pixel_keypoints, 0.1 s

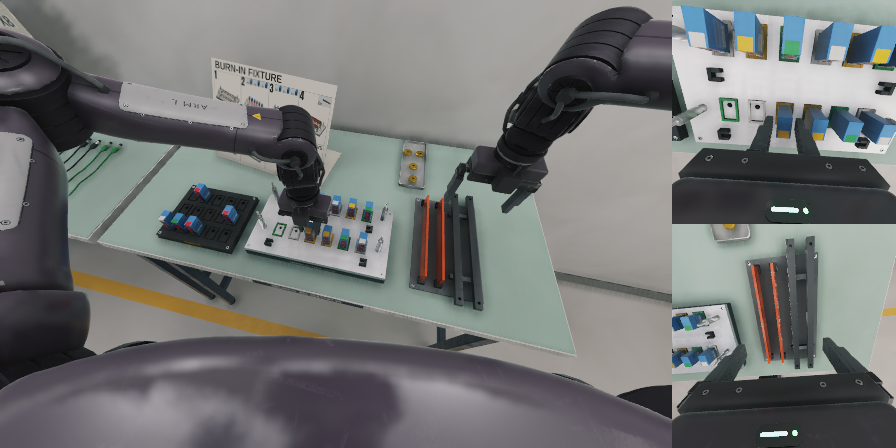R 302 -49 510, 0 54 84, 97 20 -12, 110. L -68 11 615, 0 54 84, 97 20 -13, 31. Base. Camera 602, 0 -54 -84

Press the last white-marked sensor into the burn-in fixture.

R674400500 L466451467481501473463495473
